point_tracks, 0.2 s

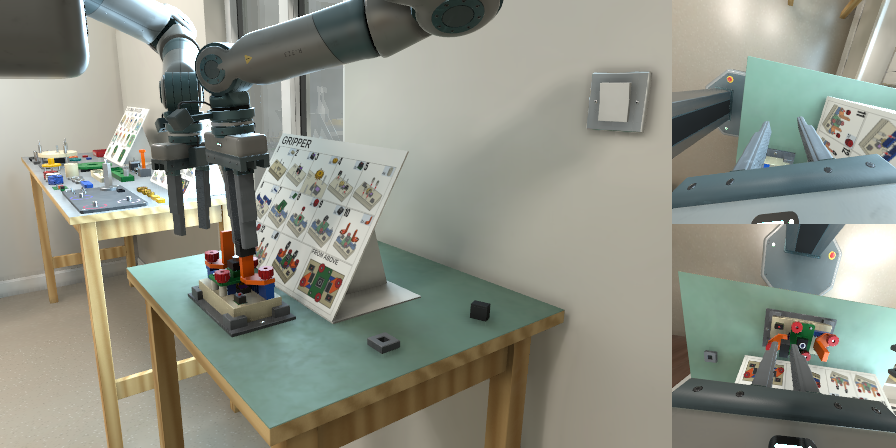R -145 22 833, 5 96 29, -57 -21 79, 23. L -286 3 1041, 0 97 25, 58 -21 79, 50. Base. Camera 367, 0 -97 -25
0: (235.7, 162.1, 0.798)
1: (249.7, 239.9, 0.816)
2: (237.9, 233.7, 0.850)
10: (186.7, 164.7, 1.011)
11: (204.9, 221.1, 1.069)
12: (177.0, 228.5, 1.014)
base: (0.000, 0.000, 0.000)

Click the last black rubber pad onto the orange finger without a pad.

0: (238.6, 148.8, 0.792)
1: (251.7, 227.7, 0.808)
2: (240.1, 222.0, 0.842)
10: (186.8, 164.7, 1.011)
11: (205.0, 221.2, 1.069)
12: (177.0, 228.6, 1.014)
